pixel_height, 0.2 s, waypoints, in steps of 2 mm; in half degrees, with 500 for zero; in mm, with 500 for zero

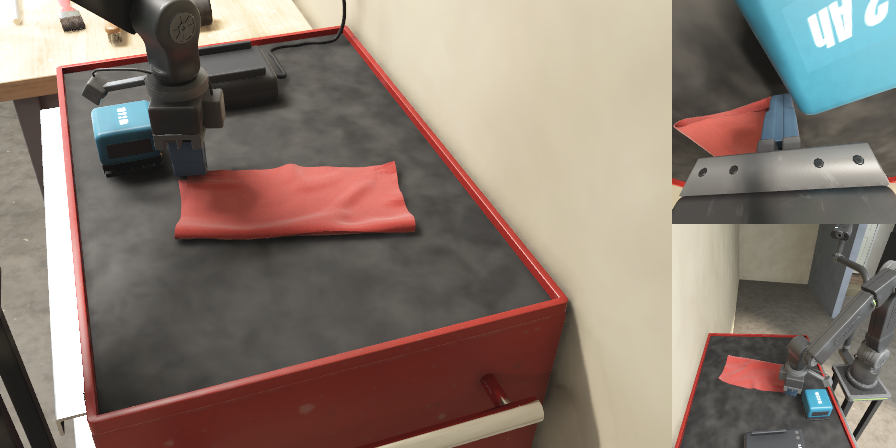R -180 516 760, 0 100 0, -2 0 100, 0. Camera 1493, 0 63 78, 100 1 0

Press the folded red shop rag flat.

R190150500500500500501
